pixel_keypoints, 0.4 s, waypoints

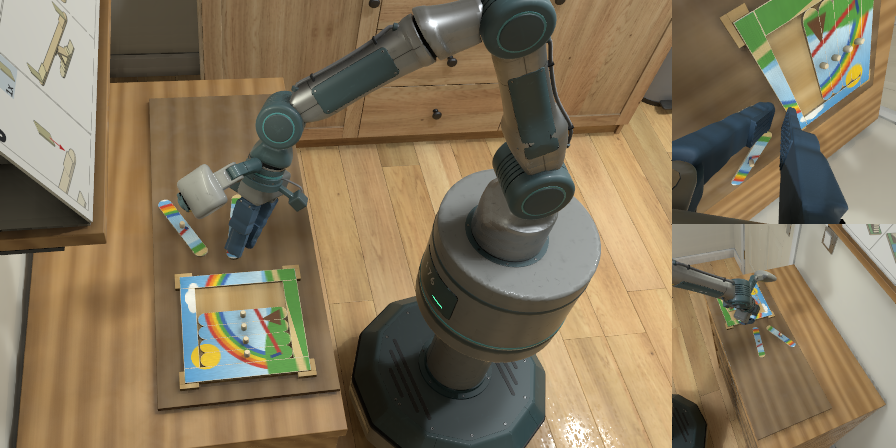R -171 38 1307, -35 81 47, -48 27 -83, 14. Camera 1143, 10 -61 -78

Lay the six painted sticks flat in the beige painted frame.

R403407529400489531396504531
